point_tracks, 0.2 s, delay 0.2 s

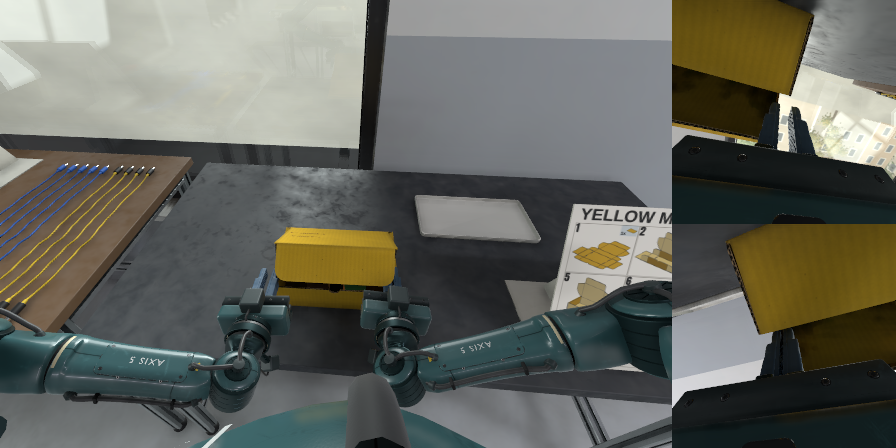R 109 99 593, 9 -55 83, -99 -11 4, 2. L -130 101 585, 4 -54 84, -100 1 6, 13. Base. Head 6 43. Camera 575, 0 -73 -68
0: (394.4, 323.0, 0.494)
1: (395.5, 273.7, 0.593)
2: (384.5, 272.4, 0.594)
10: (251.4, 326.1, 0.484)
11: (260.3, 274.9, 0.586)
12: (276.8, 274.9, 0.584)
base: (0.000, 0.000, 0.000)
head: (0.100, 0.751)

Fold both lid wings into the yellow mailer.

0: (394.2, 322.5, 0.494)
1: (395.0, 273.7, 0.594)
2: (384.9, 272.6, 0.595)
10: (211.8, 291.0, 0.458)
11: (228.7, 249.7, 0.573)
12: (269.9, 263.6, 0.563)
head: (0.098, 0.751)
